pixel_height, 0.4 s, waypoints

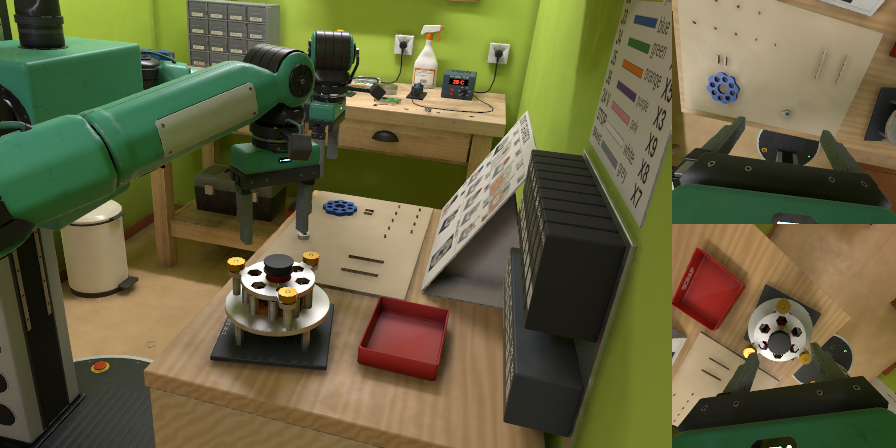R -66 322 697, 0 100 0, -84 0 -55, 76. L -1 328 1042, 0 100 0, -21 0 -98, 110. Camera 503, 2 41 91, 100 -6 0

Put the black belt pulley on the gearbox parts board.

R276228181500501500503 L324160176500500500500
